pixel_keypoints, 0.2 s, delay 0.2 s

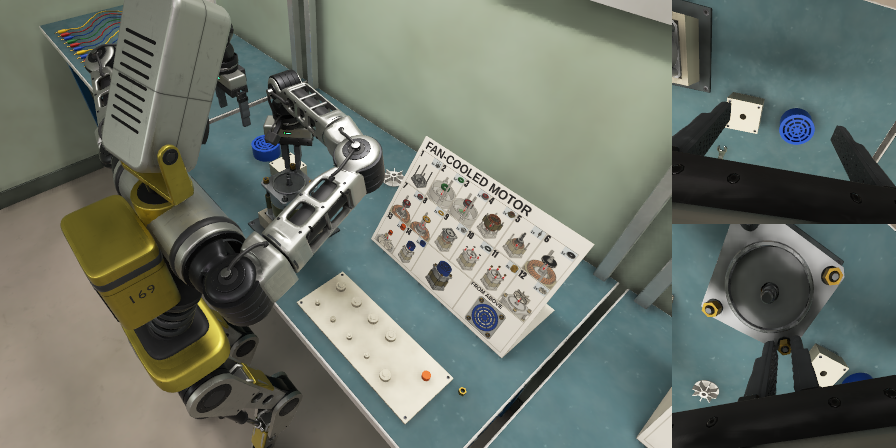R -108 -152 1080, 0 68 73, -99 -9 8, 16. L -271 -299 1152, 1 68 73, -64 -56 53, 110. Base. Camera 863, 0 -68 -73

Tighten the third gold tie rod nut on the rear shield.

R452347500461409500451407500 L389268500 B500500500
